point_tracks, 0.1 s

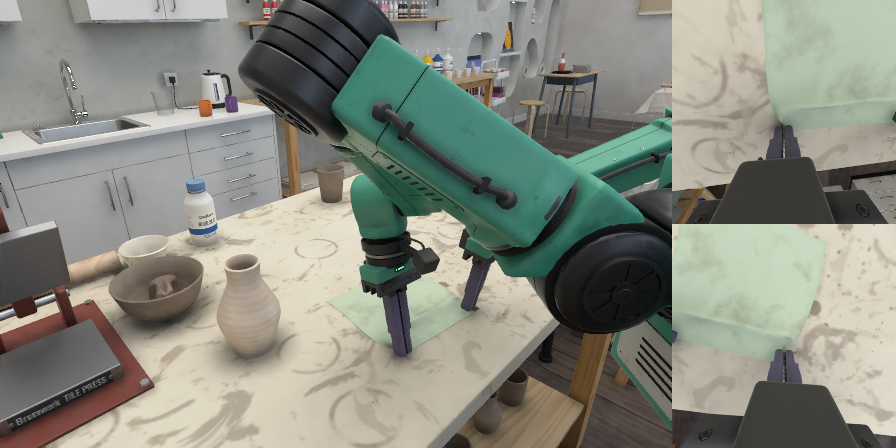R 229 133 734, -9 85 51, 70 -31 64, 2. L 99 181 638, 18 96 24, 80 -28 54, 2. Camera 444, -4 -91 -41
0: (487.4, 242.8, 0.672)
1: (465.0, 303.5, 0.727)
2: (471.4, 298.0, 0.741)
10: (389.6, 269.8, 0.610)
11: (406.5, 341.4, 0.644)
12: (396.0, 347.8, 0.632)

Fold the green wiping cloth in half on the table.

0: (487.2, 241.5, 0.672)
1: (465.4, 302.1, 0.728)
2: (471.3, 297.0, 0.741)
10: (389.3, 268.4, 0.609)
11: (405.7, 340.7, 0.642)
12: (396.0, 346.5, 0.631)
